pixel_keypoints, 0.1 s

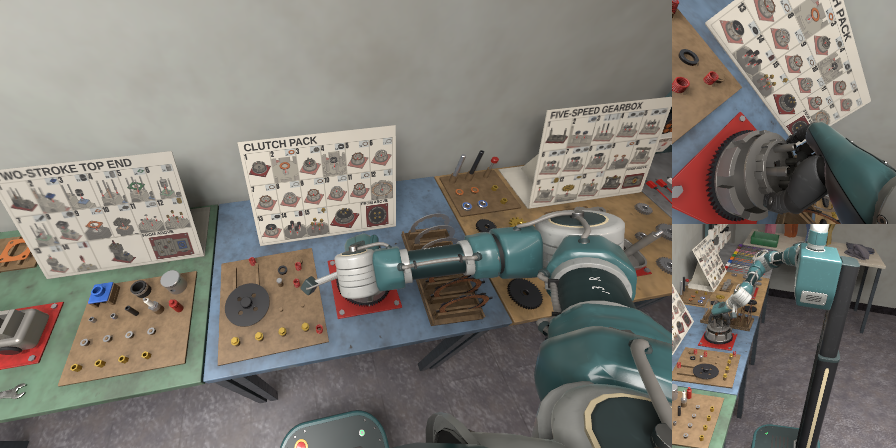R 73 103 703, 35 50 79, -18 -79 58, 50, tips 15 5 125, 16 94 126, 6 45 63, -10 43 56, -22 42 51. Base. Head -11 53. Camera 1525, 0 -60 -80

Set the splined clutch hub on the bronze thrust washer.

R513531506531579511526550499t500516499i500485501m500500500r500500500l500500500 B500500500
